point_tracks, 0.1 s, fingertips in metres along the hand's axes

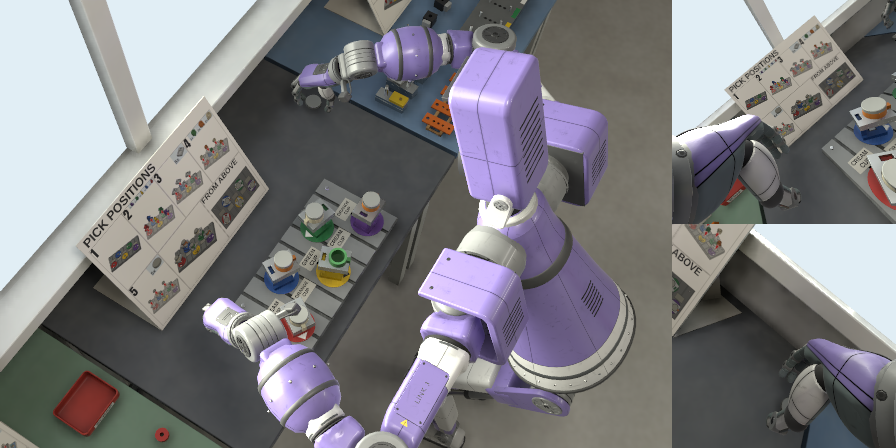R -52 -292 1872, -2 46 89, -92 -35 16, 54, tips 15 12 124, 24 81 125, 7 81 125, -10 40 66. L -200 205 1512, -3 46 89, 76 59 -28, 53, tips 15 -13 124, 24 -80 125, 6 -81 125, -10 -40 66. Base. Camera 1623, 2 -46 -89
0: (313.2, 70.3, 1.766)
1: (327.4, 107.1, 1.866)
2: (299.5, 97.1, 1.878)
3 thumb: (0.015, 0.012, 0.124)
4 index: (0.024, 0.081, 0.125)
5 middle: (0.007, 0.081, 0.125)
6 ring: (-0.010, 0.040, 0.066)
10: (226.2, 306.1, 1.405)
11: (245.8, 340.3, 1.502)
12: (218.9, 316.8, 1.522)
13 thumb: (0.015, -0.013, 0.124)
14 index: (0.024, -0.080, 0.125)
15 middle: (0.006, -0.081, 0.125)
16 ring: (-0.010, -0.040, 0.066)
base: (0.000, 0.000, 0.000)

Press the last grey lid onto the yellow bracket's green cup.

0: (312.6, 57.7, 1.798)
1: (326.4, 94.6, 1.898)
2: (299.4, 84.0, 1.911)
3 thumb: (0.015, 0.013, 0.124)
6 ring: (-0.010, 0.041, 0.065)
10: (226.4, 306.1, 1.405)
11: (245.9, 340.3, 1.502)
12: (219.0, 316.7, 1.522)
